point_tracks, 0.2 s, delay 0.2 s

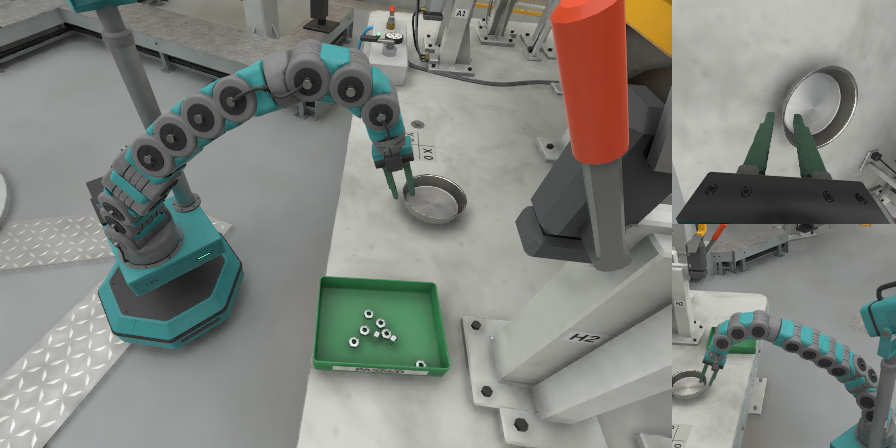R 158 -75 780, 33 64 69, 94 -17 -30, 27. Camera 579, 4 -66 -75
0: (391.5, 150.4, 0.697)
1: (392.4, 193.0, 0.787)
2: (412.7, 189.0, 0.773)

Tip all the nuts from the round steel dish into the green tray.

0: (380.0, 121.2, 0.647)
1: (385.4, 169.9, 0.736)
2: (406.7, 164.3, 0.720)
